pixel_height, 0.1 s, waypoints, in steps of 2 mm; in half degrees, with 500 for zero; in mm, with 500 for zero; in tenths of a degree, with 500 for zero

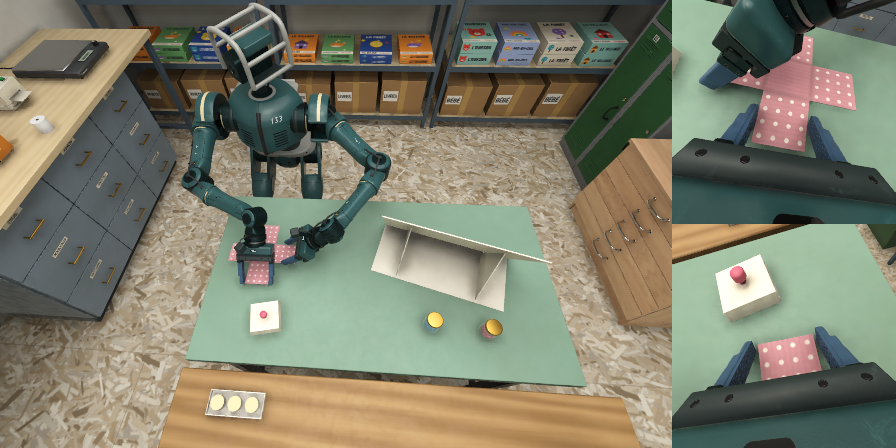R -281 926 384, -4 71 -70, -100 -1 6, 84. L -191 926 486, -76 64 1, 5 5 100, 70. Base. Camera 1805, -2 84 54, 100 3 0

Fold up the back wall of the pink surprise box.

R256279440500500500489 L286251440501500500490 B500500500
